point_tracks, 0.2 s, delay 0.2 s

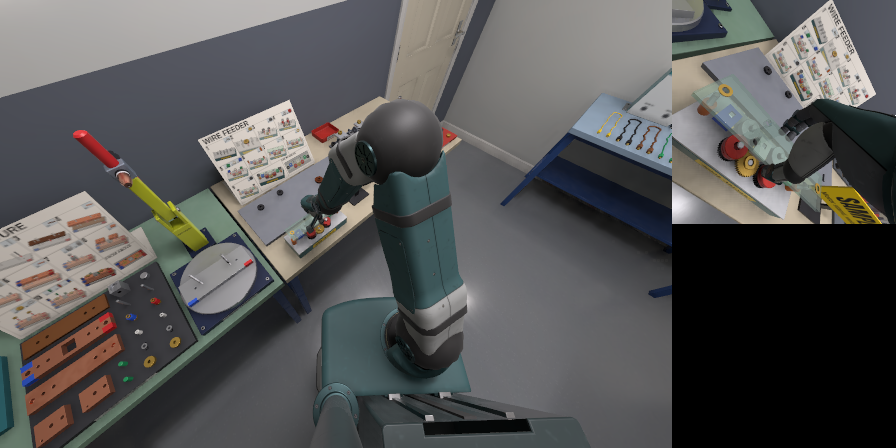R -78 -30 838, 13 44 89, -68 -61 41, 53, tips 16 11 124, 21 79 125, 4 79 125. Base. Head -2 57. Camera 804, 0 -54 -84
0: (306.2, 197.4, 0.731)
1: (320.4, 220.9, 0.823)
2: (308.0, 209.2, 0.852)
3: (0.016, 0.011, 0.124)
4: (0.021, 0.079, 0.125)
5: (0.004, 0.079, 0.125)
base: (0.000, 0.000, 0.000)
head: (-0.027, 1.000)

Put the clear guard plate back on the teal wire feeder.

0: (305.9, 198.1, 0.731)
1: (318.8, 220.3, 0.826)
2: (308.9, 211.0, 0.849)
3: (0.016, 0.031, 0.121)
4: (0.021, 0.067, 0.123)
5: (0.004, 0.072, 0.123)
